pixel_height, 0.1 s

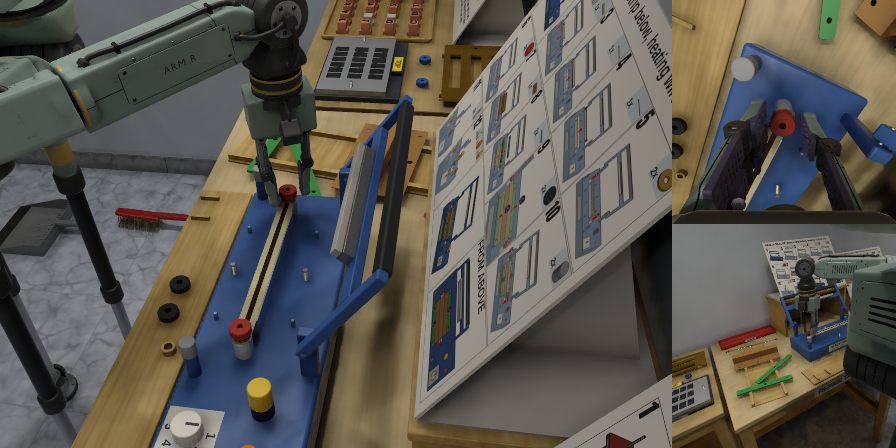R -86 547 741, 1 100 0, 97 -1 26, 33. Base. Camera 660, -2 64 77, 100 4 0

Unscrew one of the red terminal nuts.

R287183114500545500500 B500500500
